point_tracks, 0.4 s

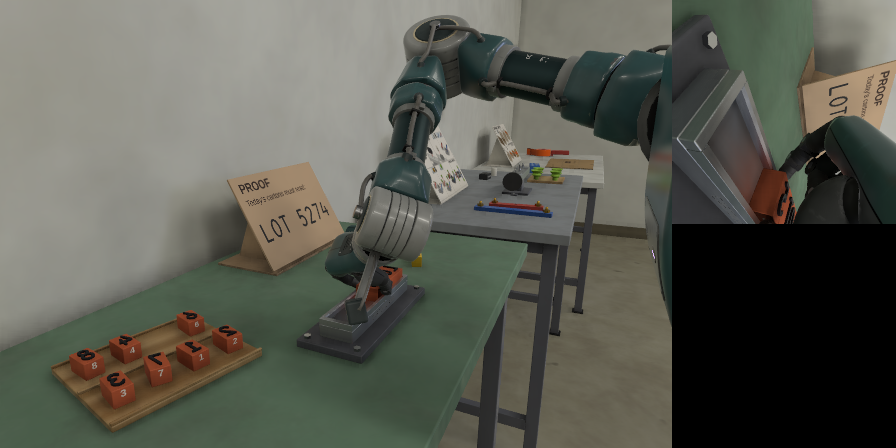R 52 95 728, 41 49 77, -83 -14 54, 23, tips 15 21 125, 16 73 125, 6 45 63, -10 43 56, -22 42 51. Camera 1227, -1 -97 -25
0: (336.7, 249.5, 0.636)
1: (381.0, 287.4, 0.717)
2: (356.7, 281.7, 0.740)
3: (0.015, 0.021, 0.125)
4: (0.016, 0.073, 0.125)
5: (0.006, 0.045, 0.063)
6: (-0.010, 0.043, 0.056)
7: (-0.022, 0.042, 0.051)

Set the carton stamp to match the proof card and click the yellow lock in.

0: (333.2, 233.2, 0.629)
1: (381.8, 275.5, 0.705)
2: (350.7, 268.7, 0.734)
3: (0.015, 0.013, 0.125)
4: (0.015, 0.080, 0.125)
5: (0.006, 0.044, 0.069)
6: (-0.010, 0.041, 0.064)
7: (-0.021, 0.039, 0.057)
